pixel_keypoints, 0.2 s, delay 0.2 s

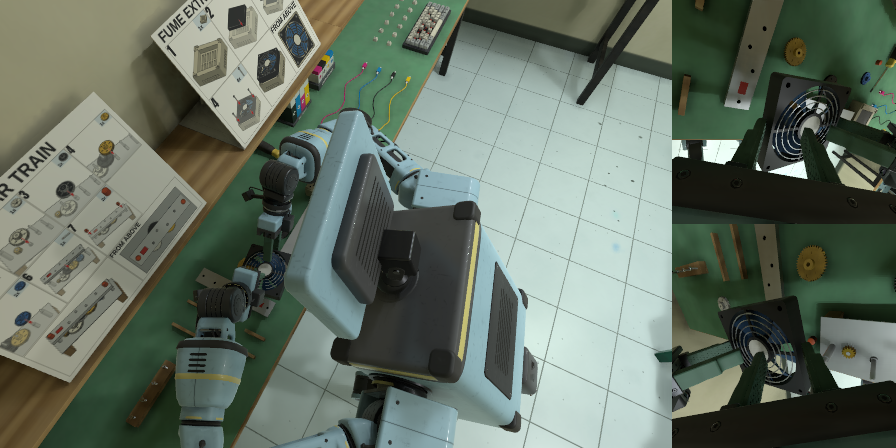R -167 71 1045, -16 86 47, 24 -43 87, 42. L -195 153 1001, 15 -4 99, 24 -97 -7, 42. Base. Camera 1892, 0 -48 -88

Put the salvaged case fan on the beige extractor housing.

R447464514439533514446518508 L415583518434553515430585516 B500500500
